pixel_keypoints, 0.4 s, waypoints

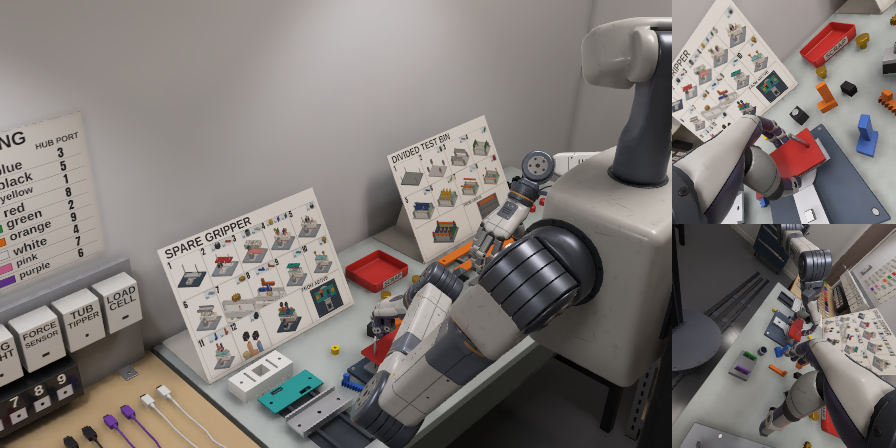R 371 84 1644, 0 87 50, -78 31 -55, 96, tips 15 -12 123, 21 106 124, 4 106 125, -13 107 122, -28 104 102. L 126 246 1571, -4 88 47, 70 37 -62, 51, tips 16 -13 124, 24 -79 125, 6 -79 125, -10 -42 56, -22 -42 51. Base. Camera 1059, 0 -87 -50

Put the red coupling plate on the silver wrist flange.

R670485501680542500647568500 L561616509567694512547676506t501485498i499508499m500507499r500501501l500500500
